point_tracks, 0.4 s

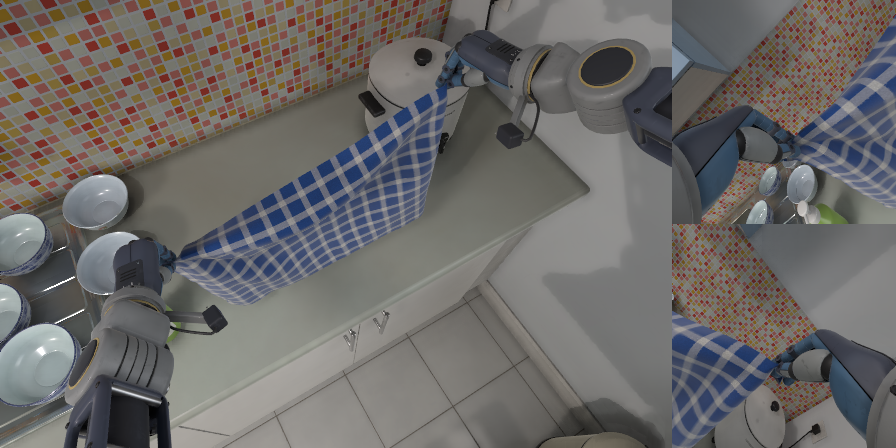R 158 -202 600, -31 10 94, -55 -83 -9, 0, tips 11 39 104, 18 42 106, 3 41 106, -10 39 103. L -239 53 599, -3 6 100, 38 92 -4, 0, tips 12 -32 105, 18 -43 106, 4 -41 105, -11 -39 103. Camera 1759, 0 -48 -88
0: (504.6, 37.1, 0.486)
1: (449.7, 87.0, 0.600)
2: (442.3, 74.9, 0.599)
3: (0.011, 0.039, 0.104)
4: (0.018, 0.042, 0.106)
5: (0.003, 0.041, 0.106)
6: (-0.010, 0.039, 0.103)
10: (126.6, 263.8, 0.479)
11: (168.7, 266.9, 0.598)
12: (163.6, 253.8, 0.599)
13: (0.012, -0.032, 0.105)
14: (0.018, -0.043, 0.106)
15: (0.004, -0.041, 0.105)
16: (-0.011, -0.039, 0.103)

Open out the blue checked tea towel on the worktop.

0: (502.5, 50.7, 0.515)
1: (455.0, 93.0, 0.631)
2: (449.4, 80.7, 0.630)
3: (0.020, 0.081, 0.076)
4: (0.014, 0.015, 0.089)
5: (0.005, 0.028, 0.098)
10: (117.7, 250.3, 0.446)
11: (147.4, 256.0, 0.563)
12: (140.9, 242.4, 0.562)
13: (0.020, -0.076, 0.076)
14: (0.015, -0.016, 0.091)
15: (0.004, -0.028, 0.097)
16: (-0.011, -0.039, 0.102)
